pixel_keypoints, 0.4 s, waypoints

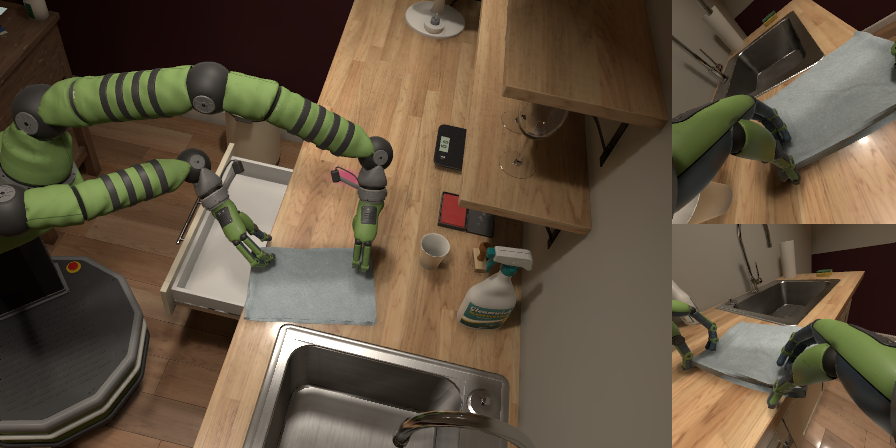R -161 53 1412, 57 48 67, 13 75 -65, 45, tips 15 11 147, 23 71 144, 6 71 144. L 55 66 1431, -6 58 81, 2 -81 58, 45, tips 15 -11 146, 23 -71 144, 6 -71 144. Camera 2098, 10 -61 -79

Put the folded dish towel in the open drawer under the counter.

R396501509430523507432552510t500503500i500496500m500495500 L526502509521530507521561510t500497500i500504500m500504500
